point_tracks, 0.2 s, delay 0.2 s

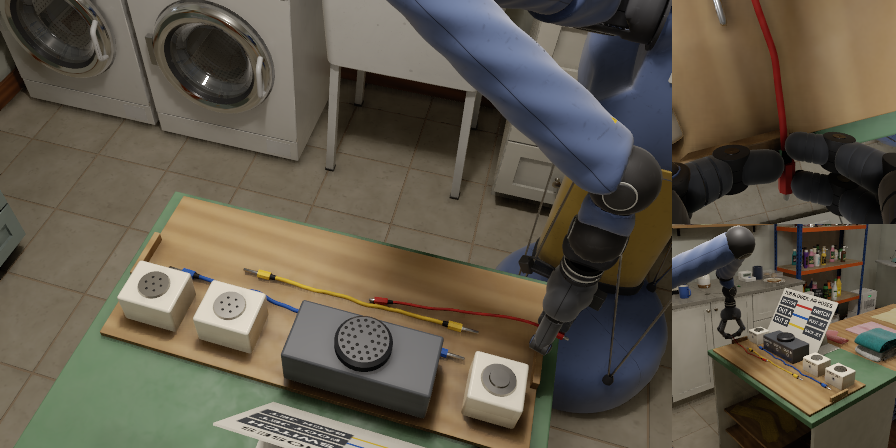R 359 183 1098, 0 64 77, 58 -63 52, 2, tips 0 -12 158, 15 10 161, -15 16 160. Base. Camera 1858, 1 -64 -77
0: (567.7, 291.9, 1.006)
1: (545.1, 336.0, 1.092)
2: (550.6, 326.6, 1.104)
3: (0.000, -0.012, 0.158)
4: (0.015, 0.010, 0.161)
5: (-0.015, 0.016, 0.160)
base: (0.000, 0.000, 0.000)

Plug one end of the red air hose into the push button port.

0: (550.9, 292.8, 1.004)
1: (527.7, 335.1, 1.093)
2: (536.8, 329.8, 1.100)
3: (0.000, 0.003, 0.148)
4: (0.015, -0.004, 0.152)
5: (-0.015, 0.004, 0.153)
